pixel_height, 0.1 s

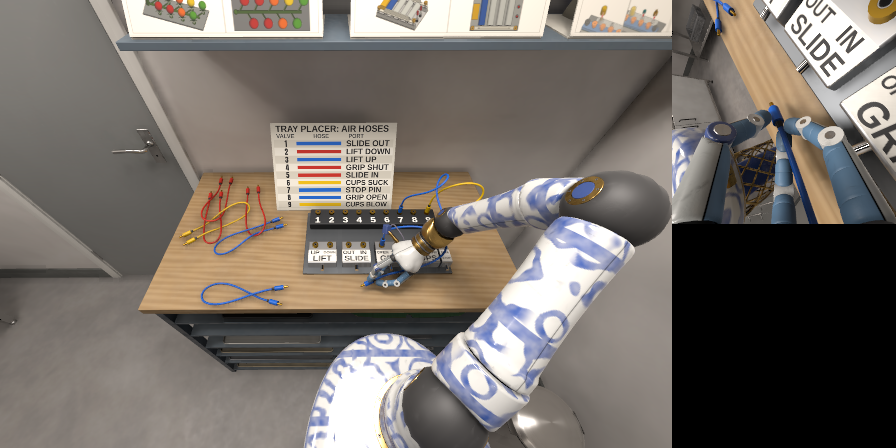R 119 685 373, -64 75 -20, 71 67 22, 12, tips 0 -25 150, 7 4 147, -7 4 147. Base. Head 0 50. Camera 735, 0 77 64, 100 0 0

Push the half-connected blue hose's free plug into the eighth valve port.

R377277051500500500493t500511498i499500499m500499499 B500500500
